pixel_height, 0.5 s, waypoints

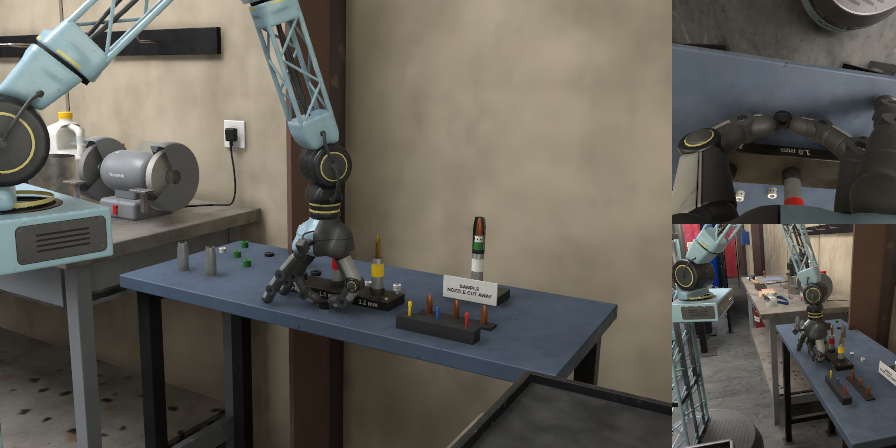R -21 440 1338, 0 100 1, -88 -1 48, 16, tips 0 -22 158, 30 113 166, 0 17 159, -30 113 166. Camera 449, 0 20 98, 100 0 0

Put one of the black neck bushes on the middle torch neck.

R323273070500500500485t500504499i500484509m500495499r500485509
